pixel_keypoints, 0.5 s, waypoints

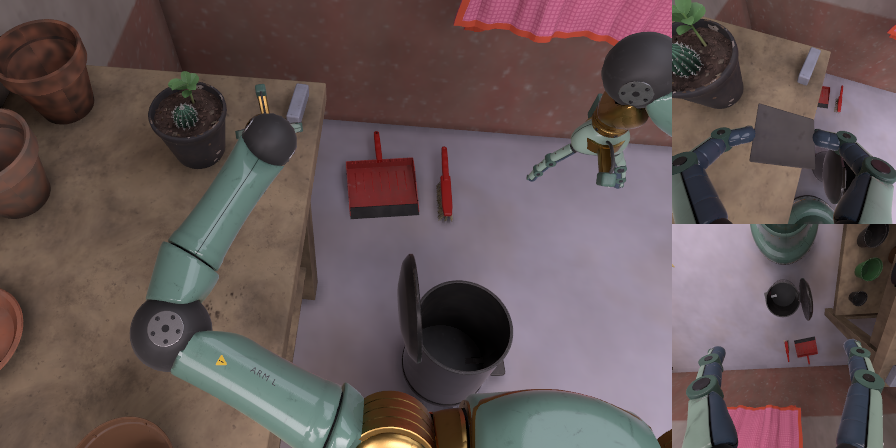R 281 -53 668, 1 50 86, -99 -9 7, 83, tips 0 -50 96, 0 49 97. L -100 -144 864, -11 -25 96, 99 -13 8, 36, tips 0 24 84, 0 -23 85. Camera 1716, -1 -50 -86

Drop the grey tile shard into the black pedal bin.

R779328500 L543415582545396570520399573t500497499i500504499
